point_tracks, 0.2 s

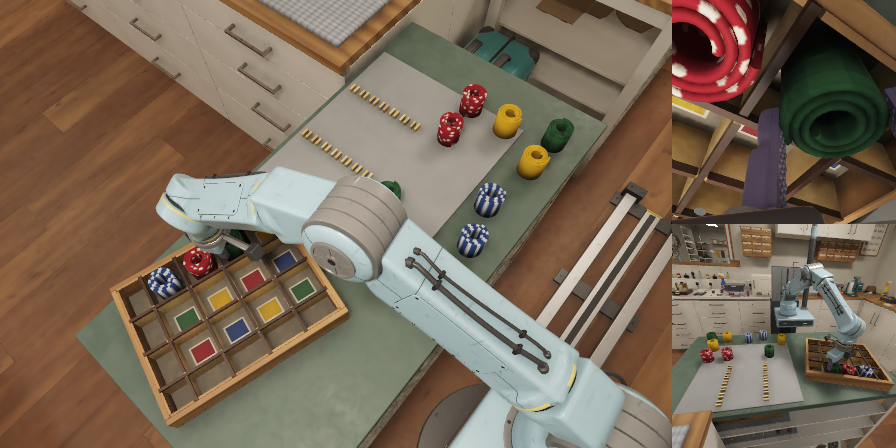R -215 53 929, 7 44 90, 23 -88 41, 52. Base. Camera 910, -7 -44 -89
0: (203.7, 223.2, 0.822)
1: (217.3, 267.4, 0.915)
2: (229.3, 233.8, 0.944)
base: (0.000, 0.000, 0.000)

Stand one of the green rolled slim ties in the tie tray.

0: (204.3, 224.1, 0.825)
1: (218.2, 267.2, 0.919)
2: (229.5, 235.4, 0.946)
